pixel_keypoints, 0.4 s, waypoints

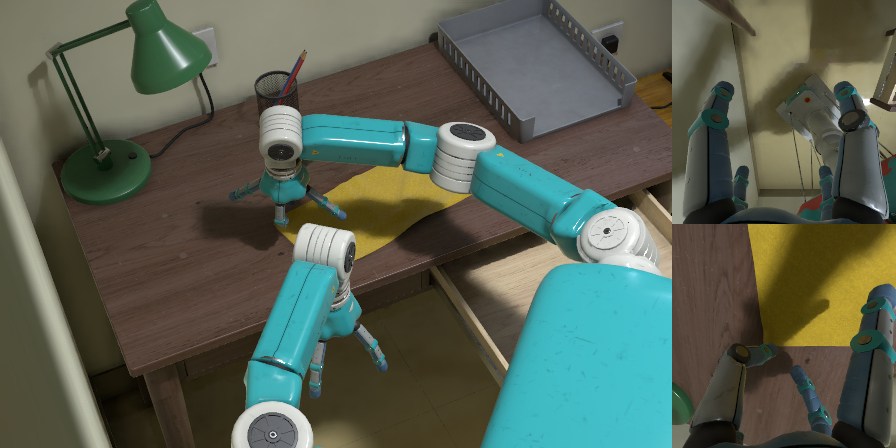R -84 -25 1936, 1 54 84, -22 82 -53, 25, tips 0 -19 123, 96 0 108, 0 19 123, -96 0 109. L -3 185 1620, 6 69 72, 37 -68 63, 126, tips 0 73 123, 73 0 123, 0 -73 123, -73 0 123. Camera 2197, -6 -69 -72

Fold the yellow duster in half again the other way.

R450414499464474493450495496t500500500i499500500m500500500r500500500 L492609500
